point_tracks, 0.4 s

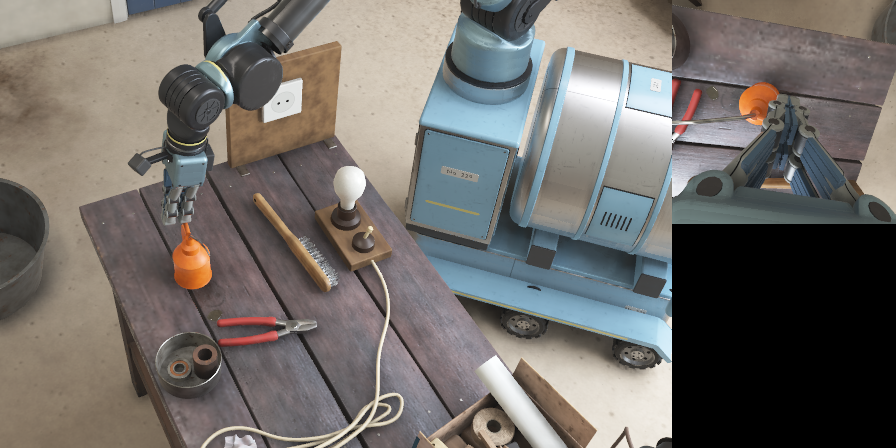R -276 -19 1514, -22 70 68, -39 -70 60, 0. Camera 1271, 6 -66 -75
0: (182.3, 160.3, 1.432)
1: (177.2, 216.1, 1.508)
2: (174.0, 208.1, 1.520)

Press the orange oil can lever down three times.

0: (182.6, 162.6, 1.435)
1: (177.3, 218.1, 1.511)
2: (174.1, 210.1, 1.523)
